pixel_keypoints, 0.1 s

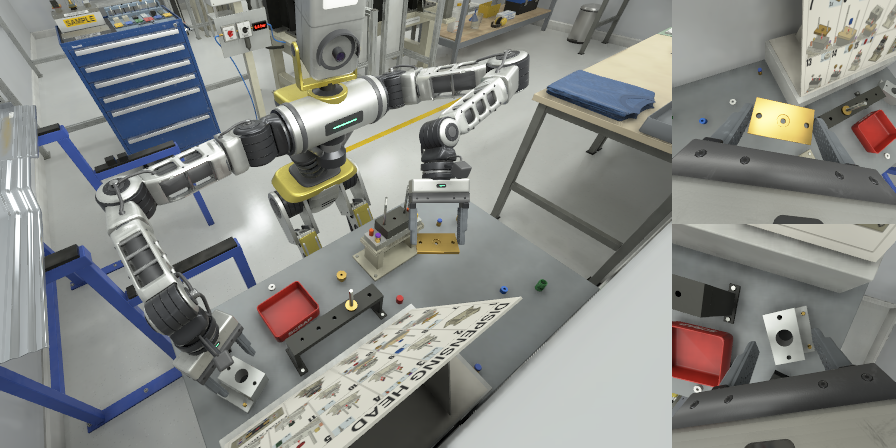R -196 285 625, 28 73 62, -45 67 -59, 74. L 207 30 656, 1 100 8, -100 0 6, 84. Base. Camera 714, -5 -68 -73

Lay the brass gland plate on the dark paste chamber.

R367669500 L587414510571505501615496518
